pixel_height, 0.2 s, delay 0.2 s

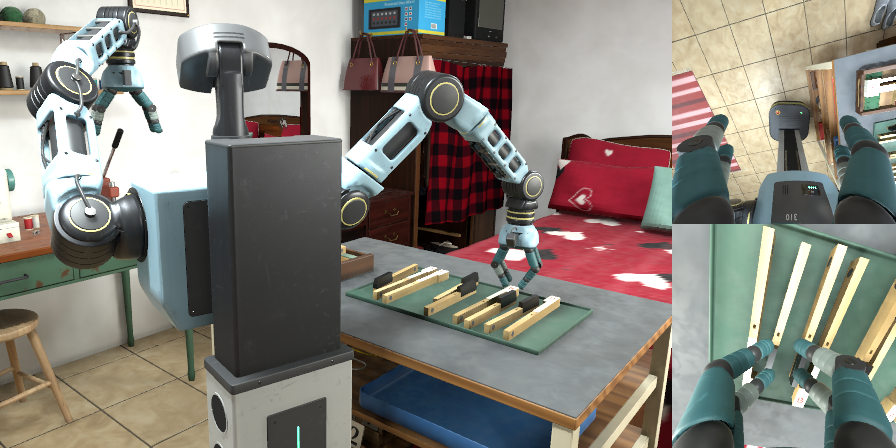R 410 427 1279, 0 100 0, -88 0 47, 20, tips 19 -18 131, 19 18 131, -19 18 131, -19 -18 131. L -463 91 1313, 0 100 0, 83 0 56, 112, tips 19 66 131, 19 -66 131, -19 -66 131, -19 66 131. Base. Camera 520, 0 23 97, 100 0 0

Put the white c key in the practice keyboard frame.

R525301062499523500501i500500500m500500500r500500500 L125127429500500500500 B500500500
